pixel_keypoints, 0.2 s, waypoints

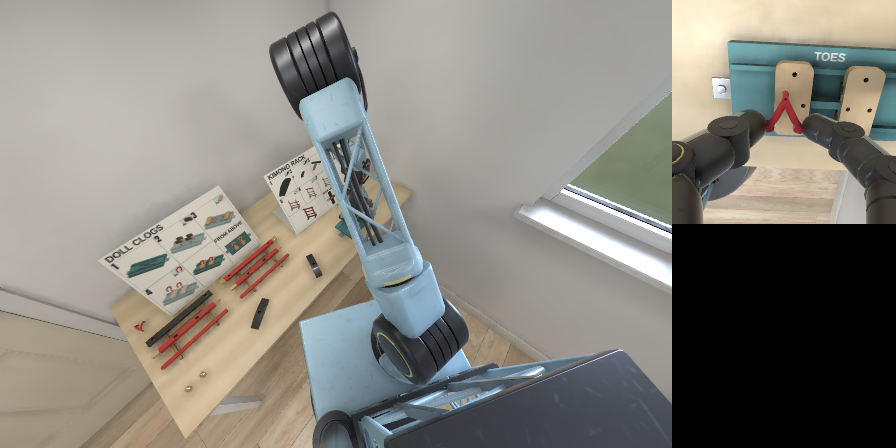R 69 -38 1042, 0 59 81, 65 -61 45, 26, tips 0 -25 176, 30 107 171, 0 24 178, -30 106 171. Base. Camera 905, 0 -59 -81

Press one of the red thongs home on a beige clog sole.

R517460515513489518518482511t500503499i500500500m500495499r500500500
